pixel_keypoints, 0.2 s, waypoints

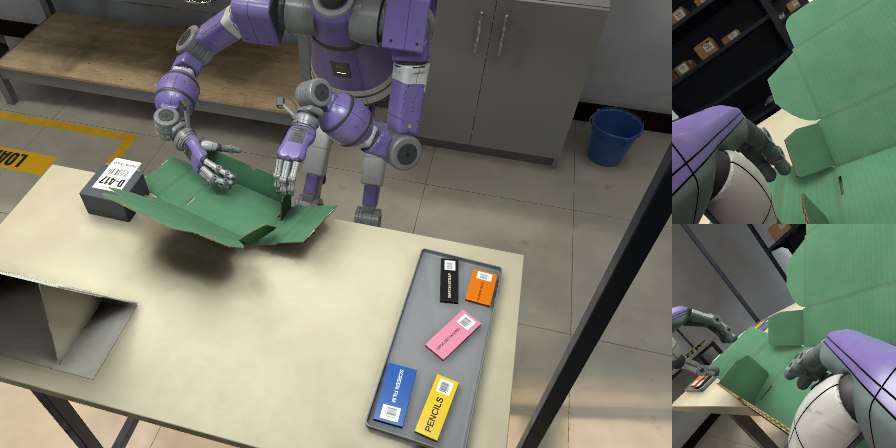R -266 -156 1576, 95 25 20, -3 70 -71, 96, tips 16 -12 123, 22 106 124, 3 105 126, -13 106 122. L -119 -99 1452, -12 86 49, 27 -45 85, 48, tips 15 -18 124, 21 -80 125, 4 -83 125, -12 -86 121. Base. Camera 1916, -2 -67 -74

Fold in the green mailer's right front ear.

R347403505396397502390439502t499500500i500501500m500501500r500501500 L451363510454423512444443505t500510501i500496500m500498500r500500500
